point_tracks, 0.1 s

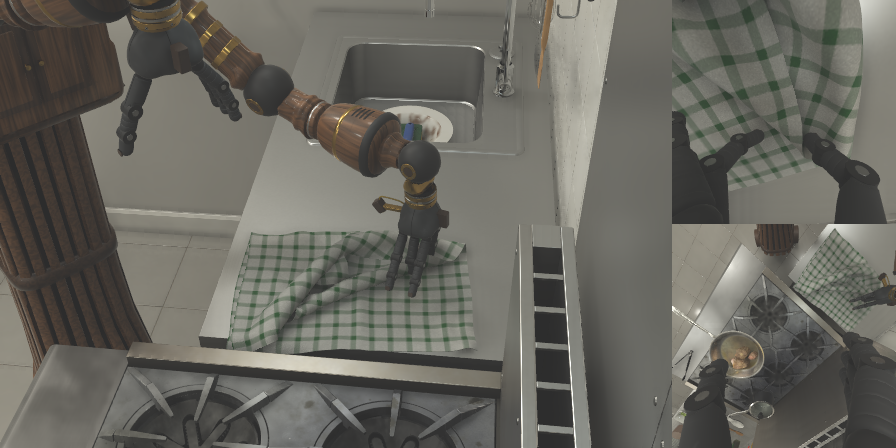R -208 -133 1173, 4 77 64, 80 -41 43, 126, tips 0 -75 145, 23 74 147, 0 74 147, -23 74 147. L 170 70 1741, 9 78 63, 48 -58 66, 45, tips 0 32 145, 23 -102 129, 0 -31 146, -23 -101 130. Camera 1225, -4 -77 -64
0: (160.7, 39.5, 1.096)
1: (125.7, 142.3, 1.141)
2: (223.9, 102.1, 1.205)
3: (0.000, -0.075, 0.145)
4: (0.023, 0.074, 0.147)
5: (0.000, 0.074, 0.147)
6: (-0.023, 0.074, 0.147)
10: (420.4, 210.6, 1.666)
11: (429.0, 248.9, 1.763)
12: (415.3, 269.3, 1.720)
13: (0.000, 0.032, 0.145)
14: (0.023, -0.102, 0.129)
15: (0.000, -0.031, 0.146)
16: (-0.023, -0.101, 0.130)

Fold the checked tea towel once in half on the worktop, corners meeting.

0: (160.5, 39.6, 1.096)
1: (125.5, 142.5, 1.141)
2: (223.7, 102.3, 1.205)
10: (420.4, 216.3, 1.675)
11: (429.1, 254.0, 1.771)
12: (415.3, 274.6, 1.729)
14: (0.023, -0.103, 0.129)
15: (0.000, -0.030, 0.146)
16: (-0.023, -0.103, 0.129)
